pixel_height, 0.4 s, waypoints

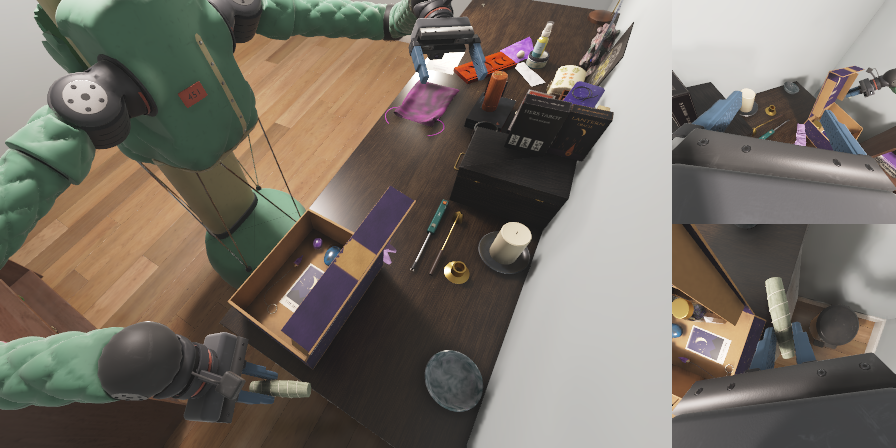R -169 579 69, 51 86 -5, -6 -2 -100, 24. L 192 402 600, 12 28 -95, -98 -14 -17, 110. Camera 723, -8 83 54, 100 10 0

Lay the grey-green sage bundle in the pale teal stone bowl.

R340417120505467487494 L452073321500500500500
